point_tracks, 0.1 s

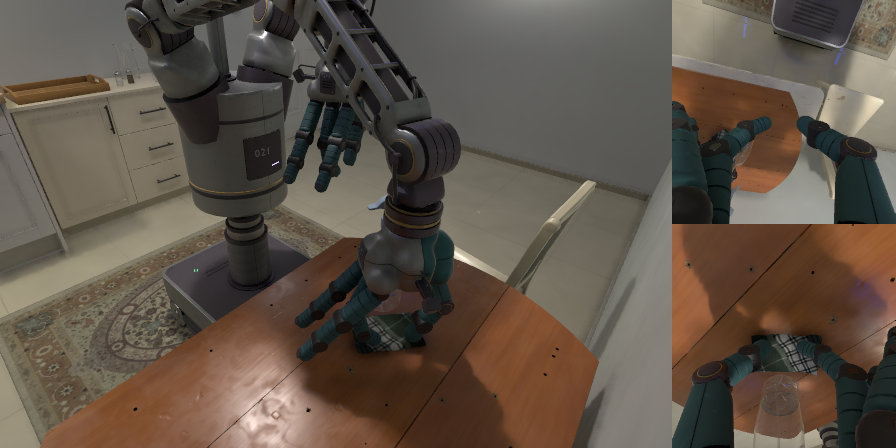R 105 197 693, -3 84 53, -99 6 -15, 44, tips 0 -37 232, 37 164 207, 0 35 235, -37 161 209. L 15 -147 875, -2 85 53, 47 -46 75, 43, tips 0 37 232, 37 -161 210, 0 -34 234, -37 -161 209. Camera 1354, 2 -85 -53
0: (400.7, 280.5, 0.629)
1: (409.6, 329.0, 0.698)
2: (375.8, 332.7, 0.688)
3: (0.000, -0.037, 0.232)
4: (0.037, 0.164, 0.207)
5: (0.000, 0.035, 0.235)
6: (-0.037, 0.161, 0.209)
10: (342.9, 106.5, 0.811)
11: (347.5, 154.8, 0.898)
12: (334.9, 163.9, 0.851)
13: (0.000, 0.037, 0.232)
14: (0.037, -0.161, 0.210)
15: (0.000, -0.034, 0.234)
16: (-0.037, -0.161, 0.209)

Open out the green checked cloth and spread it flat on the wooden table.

0: (397.5, 286.2, 0.619)
1: (406.8, 334.8, 0.688)
2: (371.5, 338.6, 0.678)
3: (0.000, -0.039, 0.232)
6: (-0.037, 0.165, 0.205)
10: (342.9, 106.5, 0.811)
11: (347.6, 154.8, 0.899)
12: (334.9, 164.1, 0.851)
13: (0.000, 0.038, 0.232)
14: (0.037, -0.165, 0.205)
15: (0.000, -0.035, 0.234)
16: (-0.037, -0.166, 0.205)
